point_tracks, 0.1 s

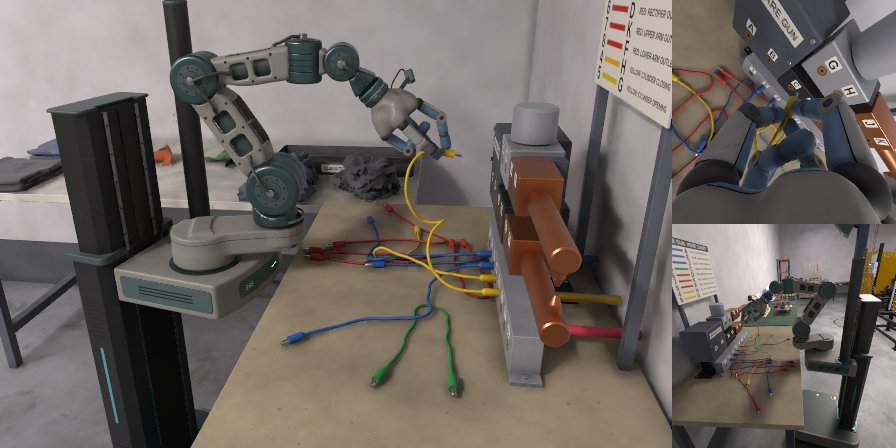R 202 -149 1189, 73 64 24, -4 39 -92, 1, tips 0 -11 158, 25 0 158, 0 9 156, 23 0 98. Base. Camera 601, -2 -93 -38
0: (391.9, 110.3, 1.160)
1: (432.5, 149.0, 1.199)
2: (433.7, 151.8, 1.180)
3: (0.000, -0.011, 0.158)
4: (0.025, 0.000, 0.158)
5: (0.000, 0.009, 0.156)
6: (0.023, 0.000, 0.098)
base: (0.000, 0.000, 0.000)

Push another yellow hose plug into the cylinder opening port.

0: (402.0, 112.8, 1.170)
1: (447.0, 148.4, 1.194)
2: (447.3, 151.1, 1.175)
3: (0.000, -0.001, 0.153)
4: (0.023, 0.000, 0.158)
5: (0.000, -0.002, 0.150)
6: (0.023, 0.000, 0.099)
